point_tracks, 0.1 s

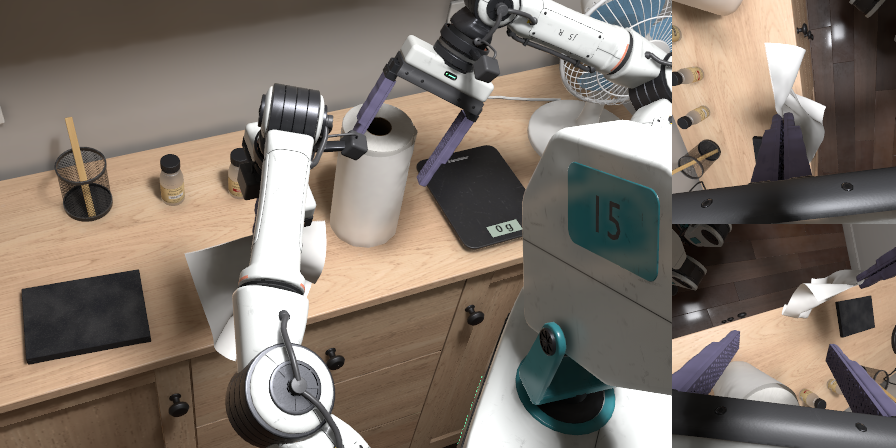R 75 -92 1204, -49 76 43, -87 -37 -32, 110. L -95 10 1129, -19 49 85, 34 85 -41, 2. Camera 1962, 9 -65 -76
0: (433.5, 87.5, 1.153)
1: (426.5, 176.0, 1.224)
2: (348.6, 139.5, 1.183)
10: (274.7, 183.0, 1.026)
11: (265.5, 237.8, 1.124)
12: (260.5, 223.9, 1.133)

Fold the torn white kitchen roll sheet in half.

0: (433.3, 87.4, 1.153)
1: (426.3, 176.0, 1.224)
2: (348.4, 139.4, 1.183)
10: (276.3, 186.1, 1.024)
11: (267.1, 241.6, 1.121)
12: (262.3, 228.6, 1.130)
